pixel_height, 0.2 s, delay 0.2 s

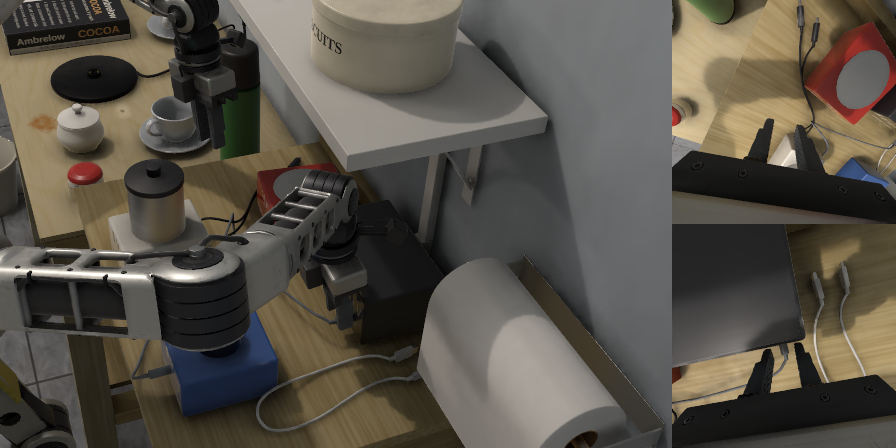R 59 901 889, 13 99 5, 39 0 -92, 30. L -146 829 1189, 12 99 -11, 65 -16 -74, 29. Camera 954, 4 64 77, 100 -6 0

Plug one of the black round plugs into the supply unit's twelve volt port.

R329308094507513505500 L259122115512476504500
